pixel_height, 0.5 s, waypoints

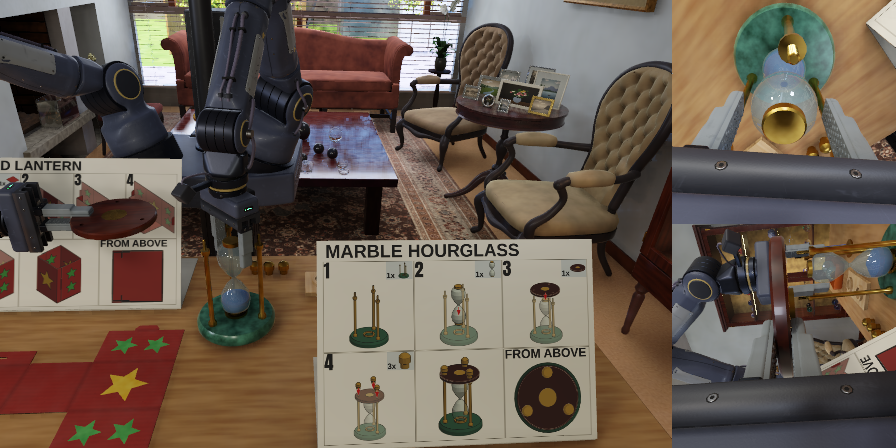R -412 386 734, 100 0 8, 0 100 1, 12. L -170 455 751, 0 100 0, -71 0 70, 68. Base. Camera 615, 2 46 89, 100 -3 0

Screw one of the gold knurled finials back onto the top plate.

R084216229500500500488 L231224213 B500500500
